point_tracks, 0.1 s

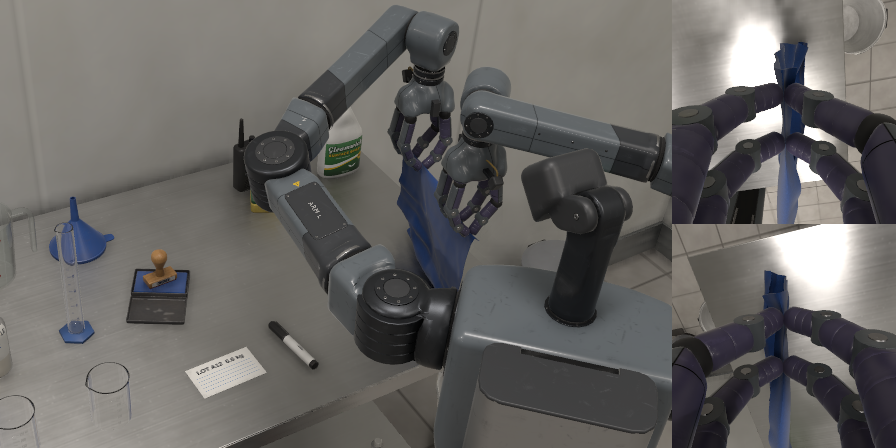R 237 -7 1843, -6 79 61, -93 17 -31, 0, tips 22 -9 177, 22 9 177, -22 7 177, -22 -10 177. L 162 -136 2001, -7 79 61, 94 -16 31, 0, tips 22 8 177, 22 -10 177, -22 -7 177, -22 11 177. Camera 1332, 7 -79 -61
0: (472.8, 165.3, 1.770)
1: (468.2, 218.2, 1.846)
2: (458.5, 220.0, 1.840)
3: (0.022, -0.009, 0.177)
4: (0.022, 0.009, 0.177)
5: (-0.022, 0.007, 0.177)
6: (-0.022, -0.010, 0.177)
10: (423.1, 103.6, 1.928)
11: (420.4, 154.4, 2.004)
12: (411.3, 155.8, 1.998)
13: (0.022, 0.008, 0.177)
14: (0.022, -0.010, 0.177)
15: (-0.022, -0.007, 0.177)
16: (-0.022, 0.011, 0.177)

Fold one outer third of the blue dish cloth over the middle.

0: (459.3, 177.2, 1.775)
1: (455.1, 229.4, 1.851)
2: (445.4, 231.3, 1.845)
3: (0.022, 0.002, 0.172)
4: (0.022, -0.005, 0.171)
5: (-0.022, -0.007, 0.171)
6: (-0.022, 0.005, 0.170)
10: (410.3, 114.4, 1.933)
11: (408.1, 164.8, 2.010)
12: (399.0, 166.2, 2.003)
13: (0.022, -0.002, 0.173)
14: (0.022, 0.005, 0.171)
15: (-0.022, 0.006, 0.171)
16: (-0.022, -0.003, 0.171)
